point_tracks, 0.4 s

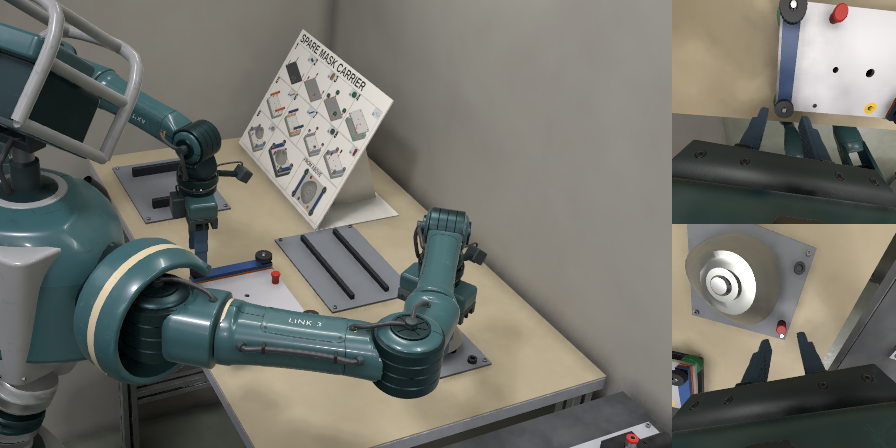R 148 187 1539, -6 86 51, 83 33 -45, 37. L -240 45 1698, -7 86 51, 30 50 -81, 43. Base. Camera 1002, 6 -86 -50
0: (438.0, 278.7, 1.478)
1: (413.5, 334.9, 1.552)
2: (444.8, 348.8, 1.527)
10: (196.6, 188.6, 1.637)
11: (200.5, 258.8, 1.673)
12: (193.6, 239.7, 1.724)
base: (0.000, 0.000, 0.000)

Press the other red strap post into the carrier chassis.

0: (436.7, 289.0, 1.495)
1: (412.5, 344.0, 1.569)
2: (443.4, 358.0, 1.544)
10: (196.7, 188.7, 1.637)
11: (200.6, 259.0, 1.673)
12: (193.6, 239.9, 1.723)
